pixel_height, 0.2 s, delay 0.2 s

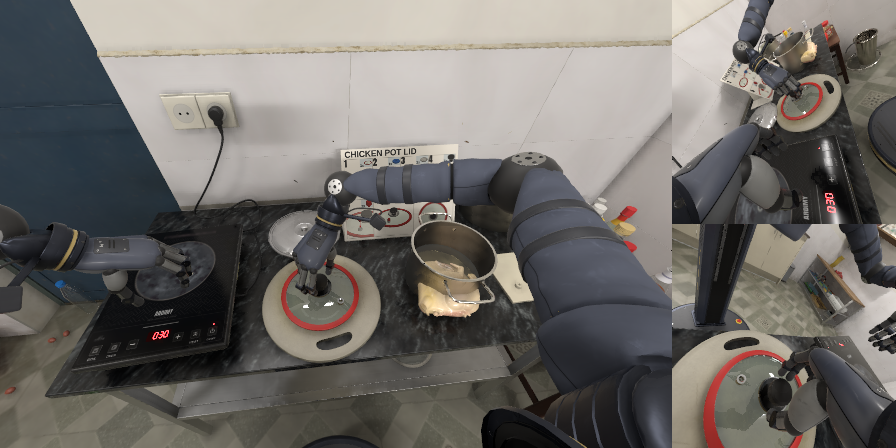R -38 503 345, 0 100 0, -59 0 -81, 49, tips 15 14 124, 24 78 125, 7 79 125, -10 40 66, -21 39 60. L -320 404 255, 0 100 0, -84 0 -55, 60, tips 15 -10 125, 21 -84 125, 4 -84 125, -12 -85 122, -27 -87 109. Base. Head -18 43. Camera 577, 0 68 73, 100 0 0

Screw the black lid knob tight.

R319279073500401500499t500500500i500501500m500500500r500500499l500500500 L159289173500500500500t500500500m500500500r500500500l500500500 B500500500
